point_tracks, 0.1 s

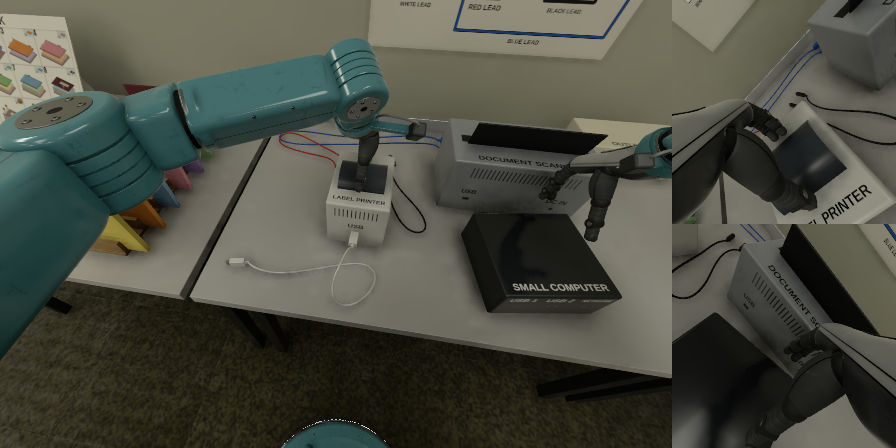R 406 -21 479, -1 78 63, 1 -63 78, 96, tips 15 -12 123, 21 106 124, 4 106 125. L 53 -107 534, -2 68 73, -19 72 -67, 81, tips 15 1 125, 21 -95 125, 5 -97 125. Base. Head 0 52. Camera 493, 0 -62 -79
0: (610.3, 145.5, 0.404)
1: (590.4, 232.6, 0.434)
2: (547.0, 193.0, 0.525)
3: (0.015, -0.012, 0.123)
4: (0.021, 0.106, 0.124)
5: (0.004, 0.106, 0.125)
10: (368.9, 107.8, 0.446)
11: (358.6, 184.7, 0.500)
12: (365.2, 154.2, 0.568)
13: (0.015, 0.001, 0.125)
14: (0.021, -0.095, 0.125)
15: (0.005, -0.097, 0.125)
base: (0.000, 0.000, 0.000)
head: (0.001, 0.908)

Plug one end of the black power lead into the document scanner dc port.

0: (610.0, 145.3, 0.404)
1: (590.1, 232.3, 0.435)
2: (546.9, 192.9, 0.525)
10: (363.2, 114.1, 0.444)
11: (353.3, 191.0, 0.496)
12: (360.4, 160.4, 0.565)
15: (0.005, -0.096, 0.126)
